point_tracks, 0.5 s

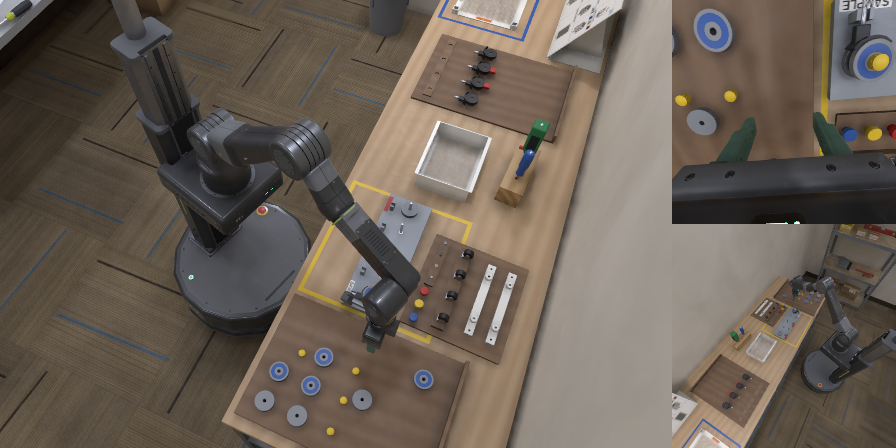R 102 279 1357, 0 50 87, 40 -79 46, 67. Base. Camera 2189, 0 -50 -86
0: (379.4, 317.4, 1.253)
1: (369.4, 349.7, 1.337)
2: (382.1, 319.0, 1.377)
base: (0.000, 0.000, 0.000)

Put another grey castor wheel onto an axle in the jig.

0: (366.6, 370.4, 1.206)
1: (357.0, 400.7, 1.290)
2: (370.6, 367.4, 1.330)
